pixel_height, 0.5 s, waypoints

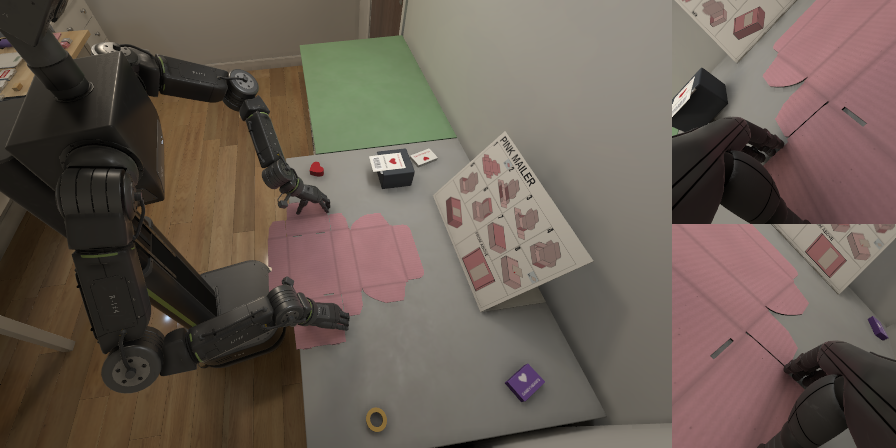R -47 852 261, -6 100 -1, 99 6 14, 81, tips 13 -10 103, 18 88 105, 3 89 105, -10 90 102, -24 88 86. L -100 853 631, -5 100 0, -99 -5 -14, 81, tips 13 10 103, 18 -89 104, 4 -90 105, -11 -90 102, -24 -88 86. Base. Camera 867, -2 83 56, 100 3 0

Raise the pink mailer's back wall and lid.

R323283044500500501500t500500500i500501500m500499500r500500500l500500500 L312204043500500502500t500500500i500500500m500500500 B500500500
